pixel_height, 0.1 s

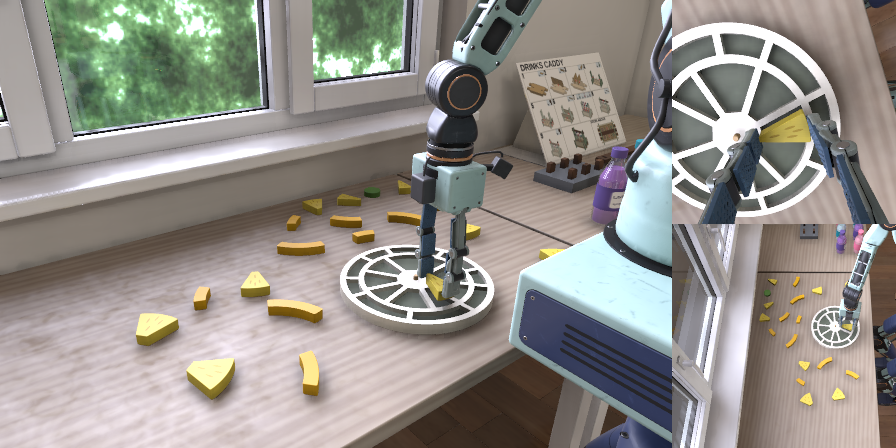R 157 404 693, 0 100 0, 43 0 -90, 53. Base. Camera 466, 0 42 91, 100 0 0

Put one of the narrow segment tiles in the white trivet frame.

R437273061500500500494
